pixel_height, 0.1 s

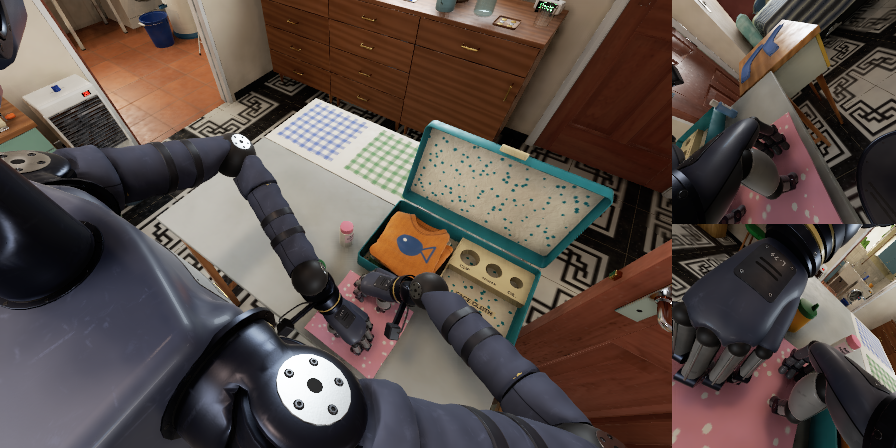R 84 748 280, 0 100 0, -80 0 60, 35, tips 15 21 124, 21 72 125, 4 72 125, -12 73 121, -27 75 110. L 19 748 187, 0 100 0, -81 0 59, 35, tips 14 -21 124, 21 -71 125, 4 -72 125, -13 -73 122, -27 -74 110. Base. Camera 765, -1 82 58, 100 1 0

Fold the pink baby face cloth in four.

R370302016500500500486t501514498i500493499m500497499r500494500l500494500 L345340013500500500486t502486498i500507499m500503500r500506500l500505500 B500500500
